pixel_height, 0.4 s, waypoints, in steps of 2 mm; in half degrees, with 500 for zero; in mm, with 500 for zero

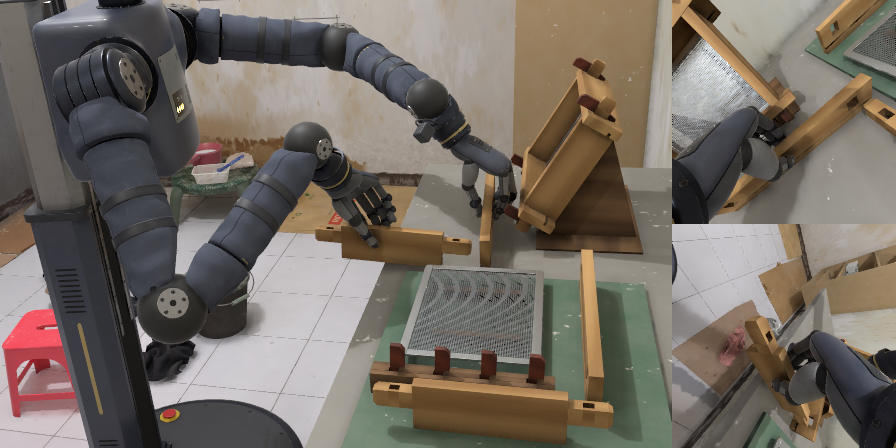R 21 547 1157, 47 87 -18, 12 14 98, 10, tips 17 33 124, 22 60 125, 4 57 125, -12 54 121, -28 55 109. L 226 547 1232, 2 100 0, -94 2 35, 10, tips 14 -34 124, 19 -60 125, 4 -58 125, -12 -56 121, -28 -55 109. Camera 1413, -3 41 91, 100 8 0

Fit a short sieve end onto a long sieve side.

R375236432501498498490t497532485i498480491m501489494r500497499l500500500 L487210433500503502490t502468485i500520491m500508496r500503499l500500500
